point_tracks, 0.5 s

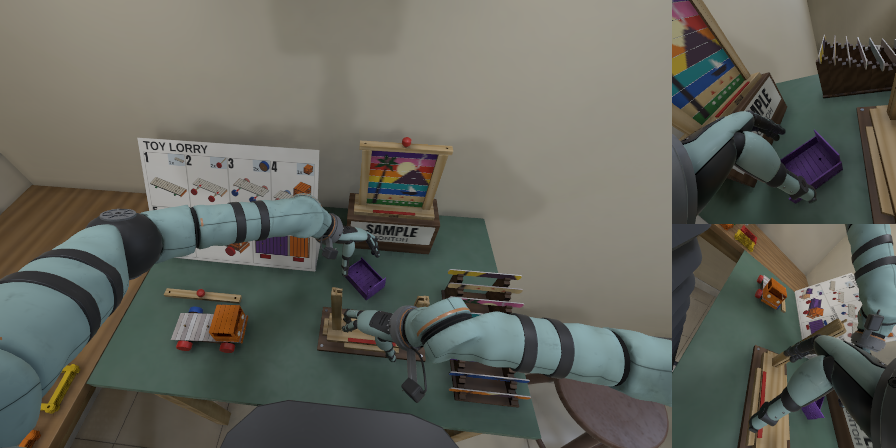R 61 217 576, 0 64 77, -81 -45 37, 81, tips 13 -10 103, 18 89 104, 3 90 105. L 57 87 715, 20 81 55, -81 45 -37, 78, tips 13 6 105, 17 -85 106, 3 -84 105. Base. Head 6 49. Camera 685, 0 -64 -77
0: (374.1, 313.3, 0.483)
1: (391.7, 356.5, 0.557)
2: (345.4, 324.6, 0.595)
3: (0.013, -0.010, 0.103)
4: (0.018, 0.089, 0.104)
5: (0.003, 0.090, 0.105)
10: (351.1, 218.2, 0.649)
11: (342.7, 271.7, 0.697)
12: (376.1, 250.8, 0.733)
13: (0.013, 0.006, 0.105)
14: (0.017, -0.085, 0.106)
15: (0.003, -0.084, 0.105)
base: (0.000, 0.000, 0.000)
head: (0.099, 0.849)

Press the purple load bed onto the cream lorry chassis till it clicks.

0: (373.9, 313.4, 0.483)
1: (391.6, 356.6, 0.557)
2: (345.3, 324.6, 0.595)
5: (0.003, 0.089, 0.105)
10: (354.3, 220.0, 0.654)
11: (346.5, 273.1, 0.702)
12: (378.9, 251.6, 0.739)
13: (0.013, 0.006, 0.104)
head: (0.101, 0.849)
